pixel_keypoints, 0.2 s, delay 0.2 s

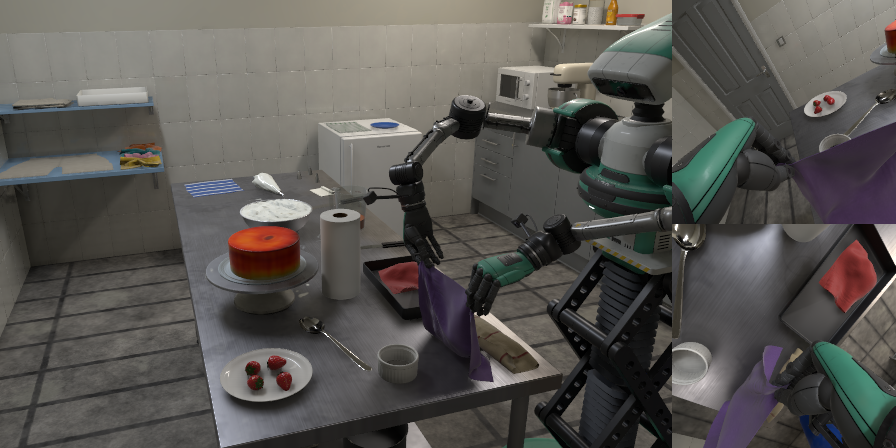R 215 96 1391, 35 82 -45, -4 49 87, 0, tips 14 42 124, 23 49 125, 4 49 127, -12 47 121, -28 49 109. L 280 162 1197, -36 86 36, 87 18 45, 0, tips 14 -40 125, 21 -49 125, 5 -48 126, -13 -47 122, -28 -49 109. Base. Camera 1594, -1 -94 -34

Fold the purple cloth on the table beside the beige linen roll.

R561511501582571501580577501t504517493i497489495m500493496r500501501l500501500 L653560501630634500623633500t503480492i499511495m500505497r500500500l500499500
